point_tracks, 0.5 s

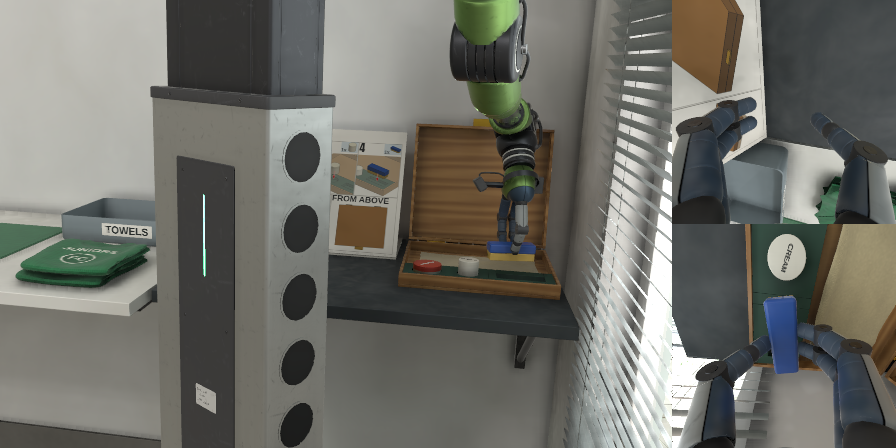R 342 38 1380, -4 97 24, -3 -24 97, 25, tips 0 -21 144, 12 21 146, -12 21 146. L -188 -16 1548, 0 91 42, -23 41 -88, 59, tips 0 39 145, 12 -38 147, -12 -38 147. Base. Camera 429, 3 -97 -23
0: (517.8, 181.6, 1.351)
1: (514.4, 245.7, 1.359)
2: (508.1, 239.4, 1.402)
3: (0.000, -0.021, 0.144)
4: (0.012, 0.021, 0.146)
5: (-0.012, 0.021, 0.146)
10: (245.8, 163.8, 1.498)
11: (242.3, 223.2, 1.513)
12: (254.5, 208.7, 1.583)
13: (0.000, 0.039, 0.145)
14: (0.012, -0.038, 0.147)
15: (-0.012, -0.038, 0.147)
base: (0.000, 0.000, 0.000)

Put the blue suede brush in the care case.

0: (528.5, 195.6, 1.352)
1: (523.5, 258.6, 1.364)
2: (522.1, 254.6, 1.393)
3: (0.000, -0.011, 0.141)
4: (0.012, 0.013, 0.143)
5: (-0.012, 0.011, 0.144)
10: (245.9, 163.8, 1.498)
11: (242.4, 223.2, 1.513)
12: (254.6, 208.7, 1.583)
15: (-0.012, -0.037, 0.147)
